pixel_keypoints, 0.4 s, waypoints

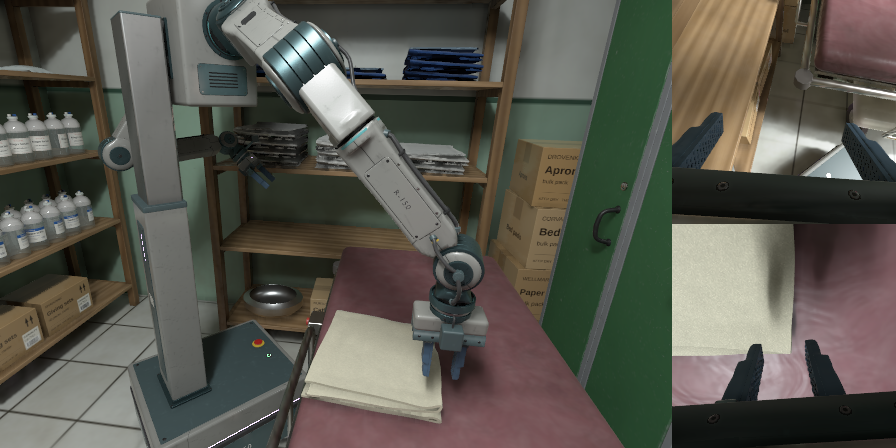R 180 249 625, -1 92 38, 99 7 -12, 38. L -259 -164 1404, 71 67 22, -1 33 -94, 110. Camera 1199, 2 -94 -33

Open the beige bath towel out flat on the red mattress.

R592676497569741525602751518 L409403500429441500435430500
